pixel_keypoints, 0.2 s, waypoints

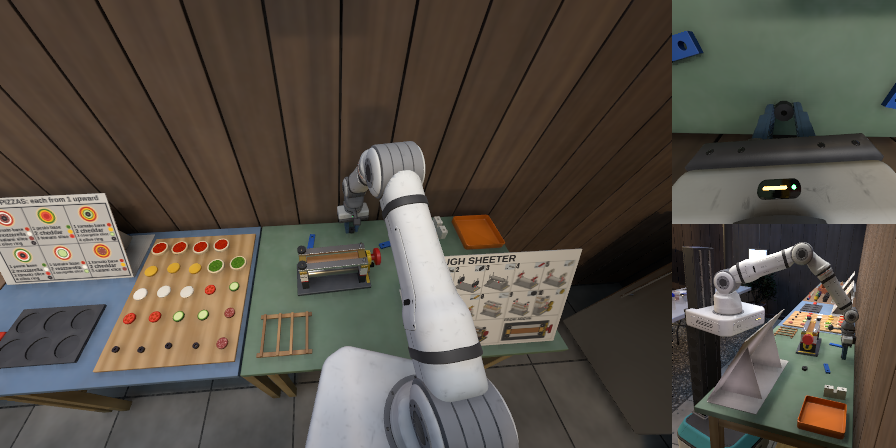R 62 21 1020, 0 65 76, -98 14 -11, 27. Base. Camera 810, 0 -65 -76

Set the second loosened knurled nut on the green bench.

R516476503517507501512508504 B500500500
